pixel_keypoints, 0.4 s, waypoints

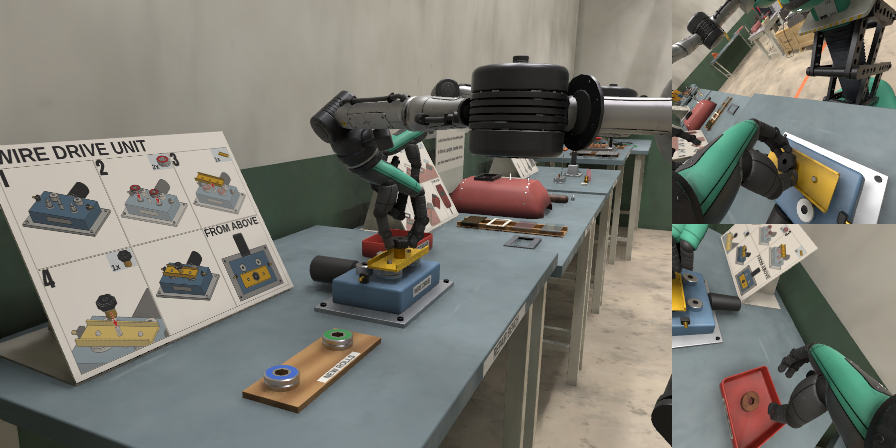R 125 -73 1228, 0 98 21, -98 4 -20, 46, tips 15 16 125, 24 78 126, 6 77 126, -10 41 66, -21 39 59. L 102 26 948, 0 98 21, -89 10 -45, 24, tips 17 -27 124, 24 -66 125, 6 -66 125, -10 -43 56, -22 -42 51. Base. Camera 319, 0 -98 -20

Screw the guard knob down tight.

R560359500575446501542447500t500500500i500500500r500500500l500500499 L564410501555523507570521495t497473490i498512496m500512495r500500500l500500500 B500500500
